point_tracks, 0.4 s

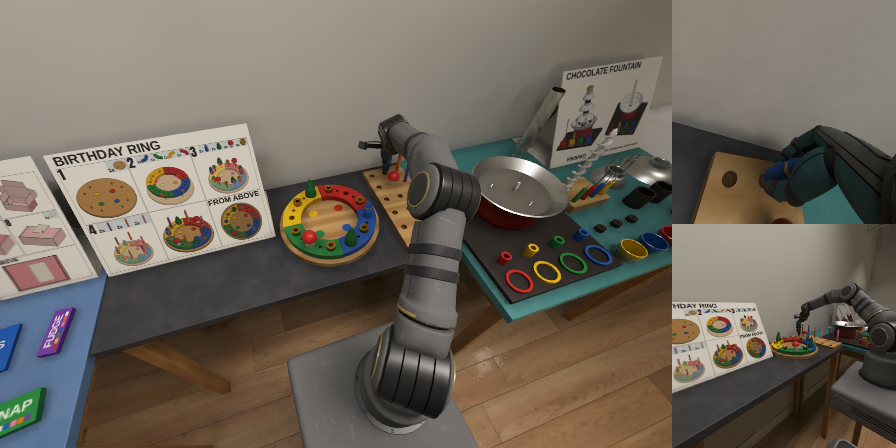R 161 -194 885, 0 63 77, 28 -74 61, 19, tips 13 23 104, 17 55 105, 3 56 105. Base. Camera 617, 0 -63 -78
0: (390.1, 130.5, 0.792)
1: (383.3, 167.2, 0.873)
2: (385.3, 159.9, 0.897)
3: (0.013, 0.023, 0.104)
4: (0.017, 0.055, 0.105)
5: (0.003, 0.056, 0.105)
base: (0.000, 0.000, 0.000)

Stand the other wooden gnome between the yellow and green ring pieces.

0: (382.1, 122.2, 0.758)
1: (376.2, 159.8, 0.844)
2: (377.5, 155.1, 0.859)
3: (0.014, 0.036, 0.100)
4: (0.017, 0.047, 0.103)
5: (0.004, 0.051, 0.104)
